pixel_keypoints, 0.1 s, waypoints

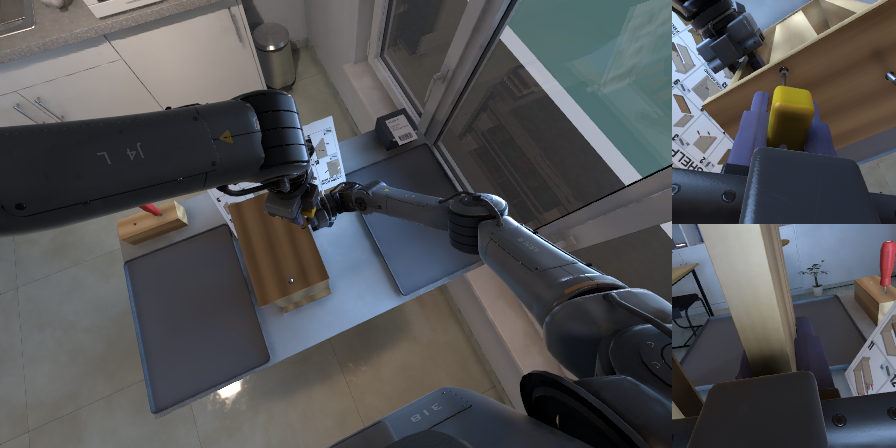R -149 0 787, -92 36 -13, -38 -87 30, 20. L -76 -25 577, 1 34 94, -31 90 -32, 26. Base. Camera 964, 0 -33 -94

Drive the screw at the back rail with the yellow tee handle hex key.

R485475499446503503443494495 L453442511459488517465476501 B501500500
